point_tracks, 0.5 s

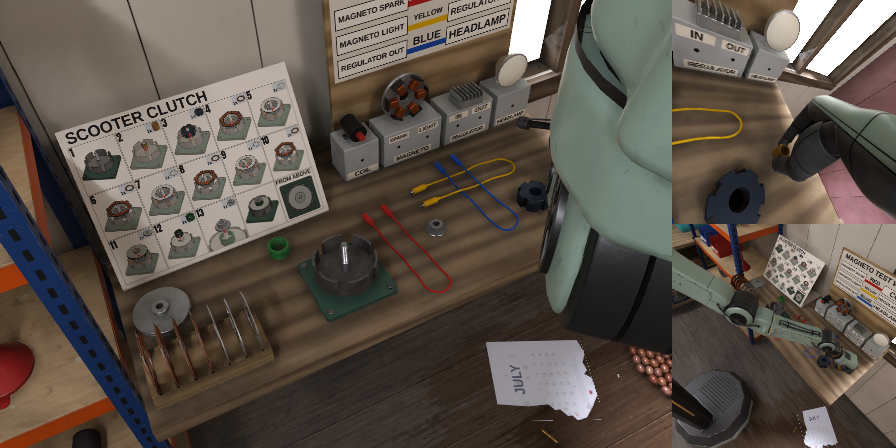R 449 -119 1220, 6 69 72, 34 -70 63, 7, tips 19 36 148, 21 72 150, 8 52 82, -13 48 73. Camera 856, -6 -69 -72
0: (568.5, 116.4, 1.134)
1: (554.7, 168.7, 1.212)
2: (556.2, 160.3, 1.229)
3: (0.019, 0.036, 0.148)
4: (0.021, 0.072, 0.150)
5: (0.008, 0.052, 0.082)
6: (-0.013, 0.048, 0.073)

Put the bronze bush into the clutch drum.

0: (556.4, 112.1, 1.105)
1: (543.3, 164.8, 1.186)
2: (544.5, 158.5, 1.199)
3: (0.022, 0.051, 0.144)
4: (0.023, 0.059, 0.146)
5: (0.008, 0.052, 0.077)
6: (-0.013, 0.049, 0.069)
